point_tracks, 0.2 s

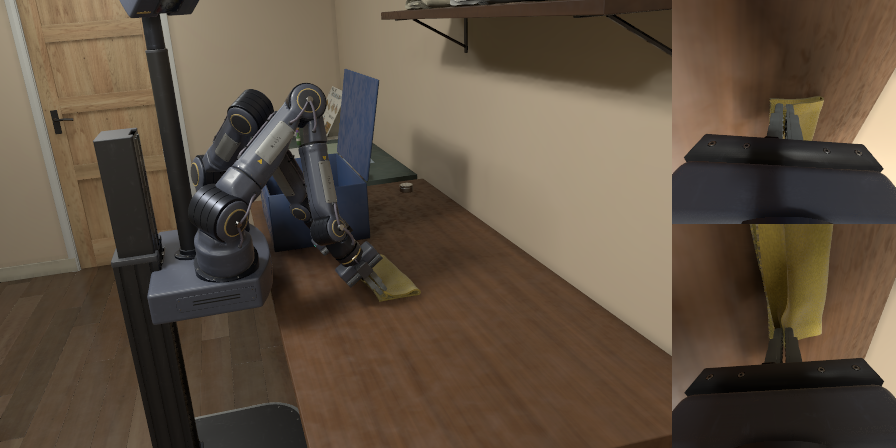R 115 166 1551, 60 68 43, 74 -67 3, 4. L 46 99 1755, 60 69 42, 74 -67 4, 3. Base. Camera 711, -8 -94 -33
0: (352.1, 256.9, 1.499)
1: (375.9, 290.1, 1.551)
2: (382.6, 283.9, 1.551)
10: (326.0, 228.9, 1.705)
11: (353.4, 254.1, 1.756)
12: (347.7, 259.3, 1.755)
base: (0.000, 0.000, 0.000)

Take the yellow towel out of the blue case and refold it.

0: (352.1, 256.5, 1.499)
1: (374.4, 291.0, 1.550)
2: (384.0, 282.2, 1.551)
10: (326.0, 228.5, 1.705)
11: (354.8, 252.4, 1.755)
12: (346.2, 260.1, 1.754)
